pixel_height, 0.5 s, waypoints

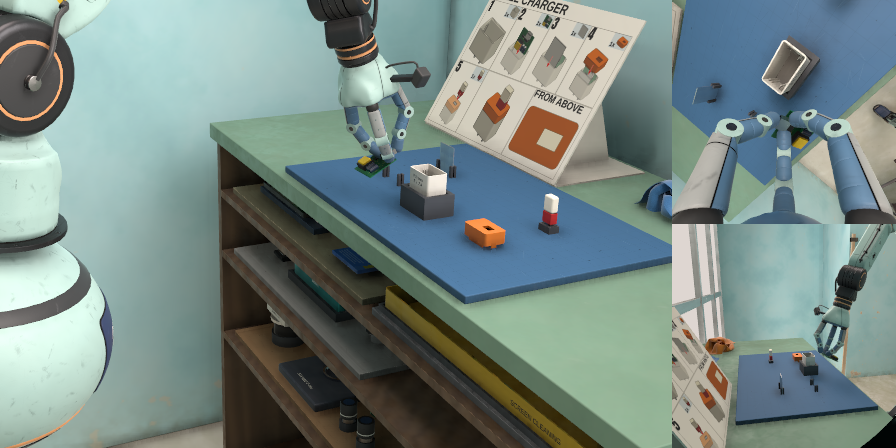R 86 444 1465, 31 94 17, -81 35 -46, 13, tips 0 -14 146, 13 8 146, -13 7 146. Base. Camera 545, 1 36 93, 100 -2 0

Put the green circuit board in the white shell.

R390138117509501483487t500505498i490496495m509496495
